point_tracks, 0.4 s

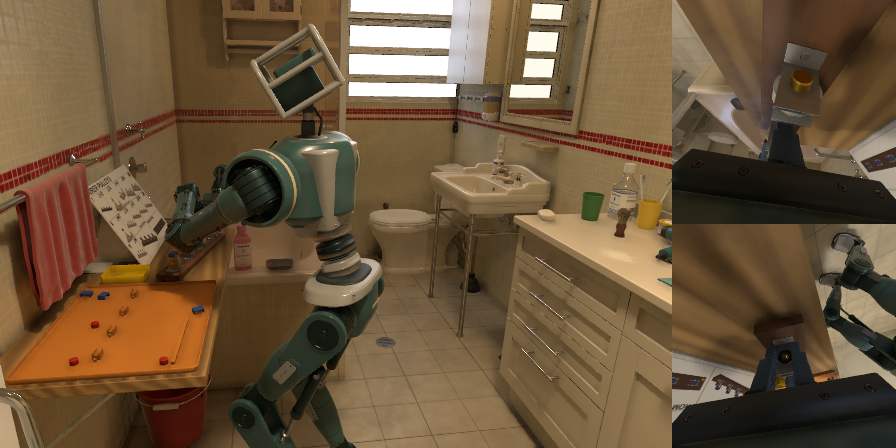R -456 4 1748, -8 95 -32, 99 5 -11, 20. L -468 29 1673, 6 61 79, -99 -5 11, 0. Base. Camera 590, 2 -95 -30
0: (218.7, 194.4, 1.786)
1: (208.5, 223.7, 1.750)
2: (218.8, 224.3, 1.746)
10: (194.8, 209.9, 1.579)
11: (202.1, 230.9, 1.675)
12: (207.5, 231.1, 1.672)
base: (0.000, 0.000, 0.000)

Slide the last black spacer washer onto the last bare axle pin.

0: (218.7, 195.8, 1.787)
1: (209.0, 225.1, 1.751)
2: (218.3, 225.6, 1.747)
10: (195.5, 210.2, 1.582)
11: (202.7, 231.1, 1.678)
12: (208.1, 231.4, 1.676)
